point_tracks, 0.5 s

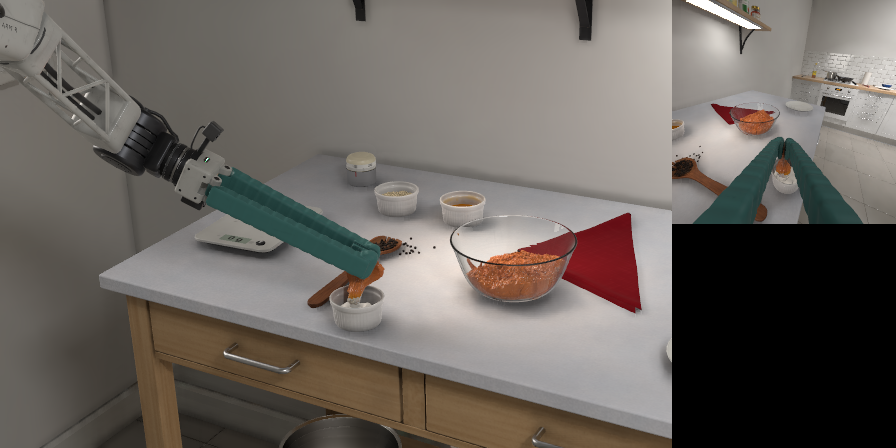R 40 53 1759, 89 46 -2, -22 38 -90, 0. Camera 830, -5 -92 -38
0: (292.5, 222.1, 1.761)
1: (361.6, 254.4, 1.768)
2: (359.1, 259.6, 1.750)

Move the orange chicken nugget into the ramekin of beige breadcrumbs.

0: (288.3, 190.8, 1.760)
1: (357.9, 222.5, 1.767)
2: (355.4, 227.4, 1.749)
